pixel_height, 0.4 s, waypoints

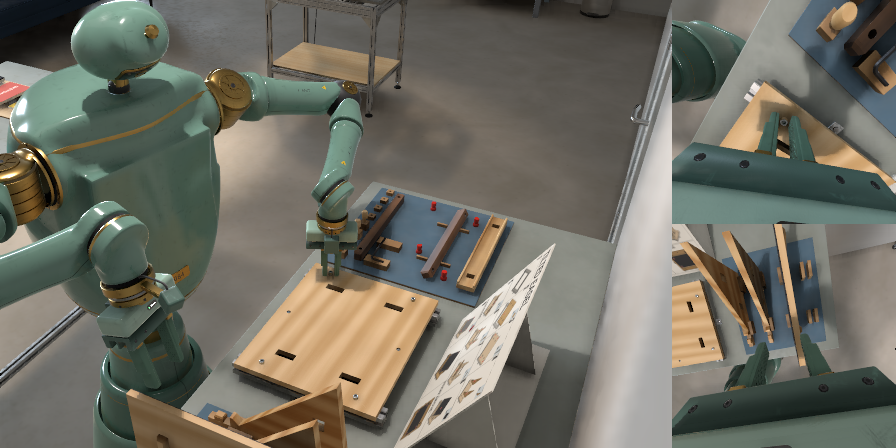R -224 723 697, 23 97 -12, -40 -2 -92, 45. L 12 987 1258, 0 100 0, 100 0 0, 15. Base. Camera 1037, 1 56 83, 100 -2 0

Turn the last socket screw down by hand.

R162365315500500500500 L330269051500465500500 B500500500
